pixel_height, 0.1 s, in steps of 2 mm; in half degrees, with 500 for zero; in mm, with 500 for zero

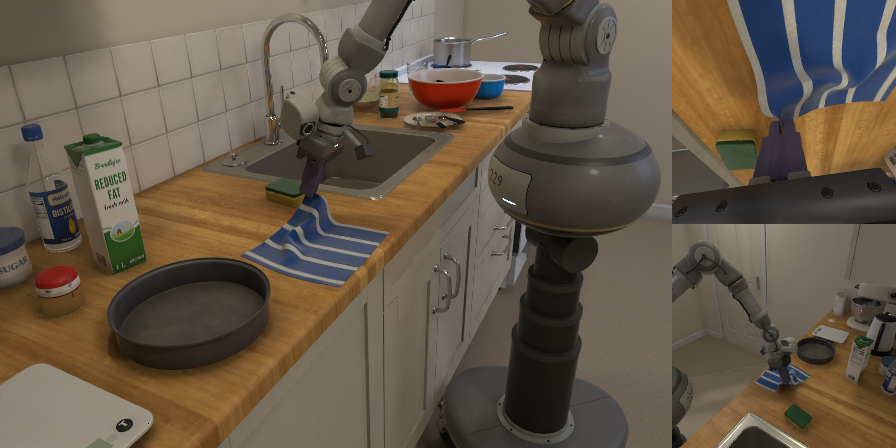R -69 388 992, -33 93 16, -45 -1 -89, 3. Camera 1380, -2 43 90, 100 4 0

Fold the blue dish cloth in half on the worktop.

R330189496507500512503
